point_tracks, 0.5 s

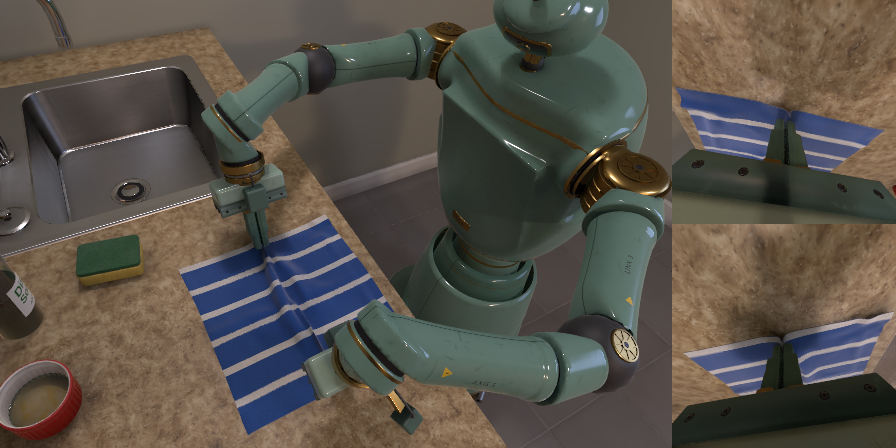R -130 27 788, 11 85 51, 87 -33 36, 2. L -2 204 644, -22 39 89, -87 32 -36, 2. Camera 638, 6 -67 -74
0: (244.4, 175.4, 0.727)
1: (252.9, 241.0, 0.784)
2: (265.1, 236.6, 0.792)
10: (356.3, 357.1, 0.537)
11: (326.7, 372.1, 0.640)
12: (340.7, 365.1, 0.648)

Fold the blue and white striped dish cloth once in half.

0: (243.8, 167.1, 0.714)
1: (251.7, 234.6, 0.771)
2: (265.5, 229.7, 0.780)
10: (359.0, 349.5, 0.522)
11: (327.4, 366.6, 0.625)
12: (343.6, 358.6, 0.634)
